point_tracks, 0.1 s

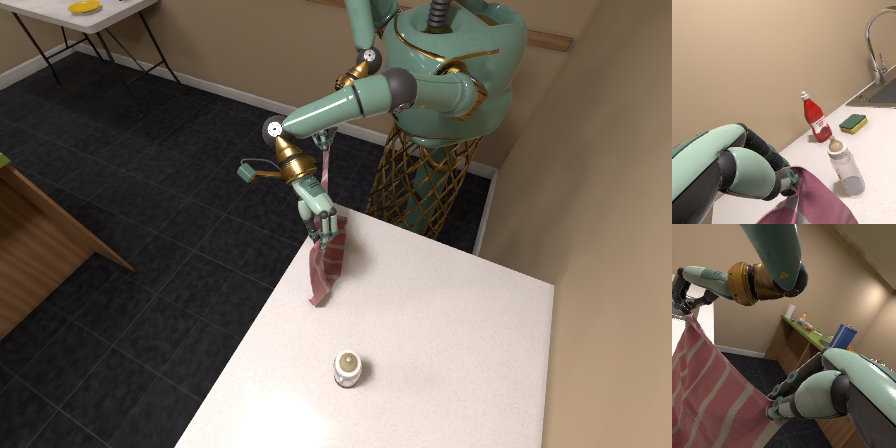R -24 -176 691, -9 89 45, -89 14 -44, 0, tips 12 35 106, 19 41 105, 3 41 107. L -32 31 552, 1 88 48, -76 -31 57, 0, tips 17 -43 102, 14 -50 107, 4 -38 102. Camera 714, 0 -57 -82
0: (328.5, 86.2, 0.637)
1: (328.4, 144.4, 0.696)
2: (320.3, 144.6, 0.687)
3: (0.012, 0.035, 0.106)
4: (0.019, 0.041, 0.105)
5: (0.003, 0.041, 0.107)
10: (314.7, 176.7, 0.494)
11: (313.2, 238.6, 0.557)
12: (321.3, 242.4, 0.546)
13: (0.017, -0.043, 0.102)
14: (0.014, -0.050, 0.107)
15: (0.004, -0.038, 0.102)

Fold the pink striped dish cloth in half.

0: (326.3, 88.3, 0.641)
1: (325.9, 145.8, 0.700)
2: (317.9, 146.1, 0.691)
3: (0.015, 0.061, 0.095)
4: (0.015, 0.025, 0.098)
5: (0.004, 0.031, 0.101)
10: (312.3, 178.2, 0.500)
11: (309.7, 239.7, 0.562)
12: (317.8, 243.7, 0.550)
13: (0.015, -0.056, 0.096)
14: (0.016, -0.031, 0.099)
